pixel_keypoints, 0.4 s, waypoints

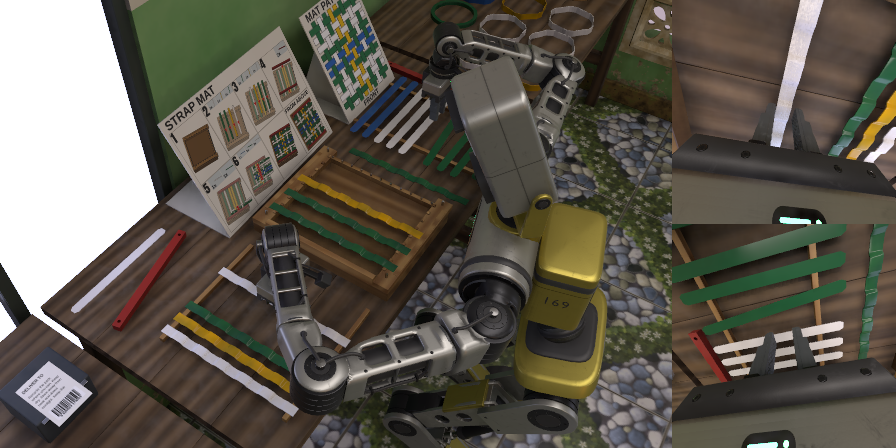R 250 -277 1717, 0 65 76, -56 63 -54, 25. L -102 168 1417, -1 65 76, -56 62 -54, 25. Base. Camera 1206, 0 -65 -76

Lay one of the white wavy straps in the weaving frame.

R605272500 L447568500445629502454613498 B500500500
